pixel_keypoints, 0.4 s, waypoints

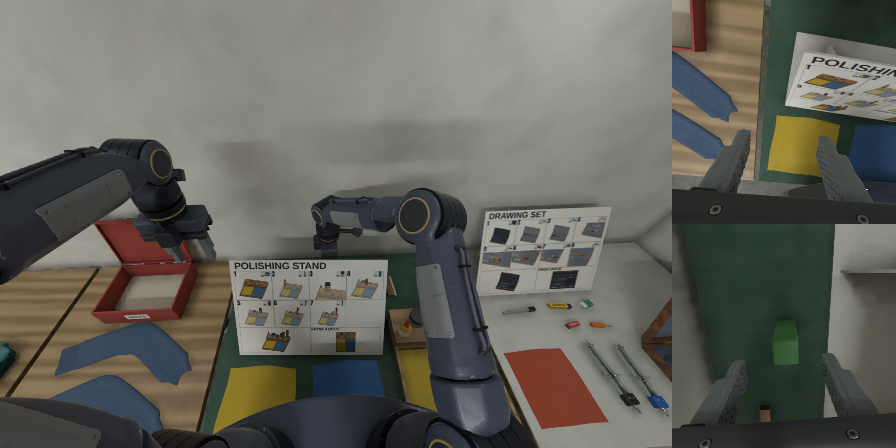R -23 121 850, 0 70 71, 7 71 -70, 63. L -297 66 541, 0 71 71, 100 -5 5, 55. Base. Camera 812, 0 -71 -71

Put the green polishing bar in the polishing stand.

R491533550492553540493579550 L334483501 B500500500
